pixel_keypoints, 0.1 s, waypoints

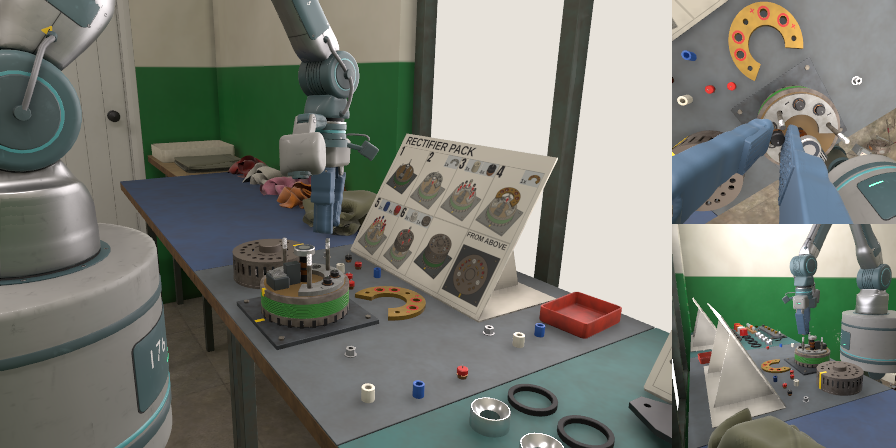R -20 3 908, -3 98 17, -35 15 -93, 14. Camera 399, 0 -96 -27

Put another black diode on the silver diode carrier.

R485399503486501501480505506
